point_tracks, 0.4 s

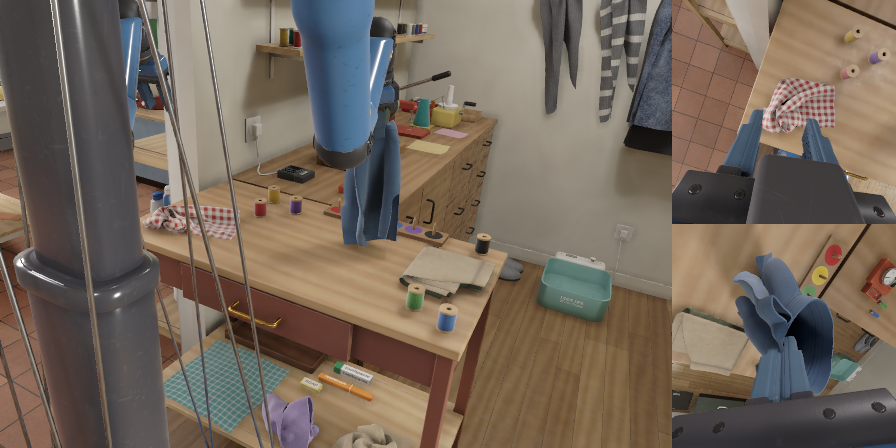R 98 -216 1190, 6 76 64, -24 -62 75, 4. L -427 -291 1234, 7 66 75, 95 18 -25, 44. Base. Camera 1419, 7 -91 -42
0: (376.4, 82.3, 1.112)
1: (378.4, 133.1, 1.180)
2: (375.3, 128.1, 1.199)
10: (141.1, 58.0, 1.144)
11: (170.2, 104.4, 1.226)
12: (147.3, 101.1, 1.242)
base: (0.000, 0.000, 0.000)

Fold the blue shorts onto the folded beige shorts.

0: (394.3, 83.1, 1.092)
1: (398.4, 134.3, 1.160)
2: (393.8, 130.9, 1.174)
10: (141.0, 58.0, 1.144)
11: (170.1, 104.4, 1.226)
12: (147.3, 101.1, 1.242)
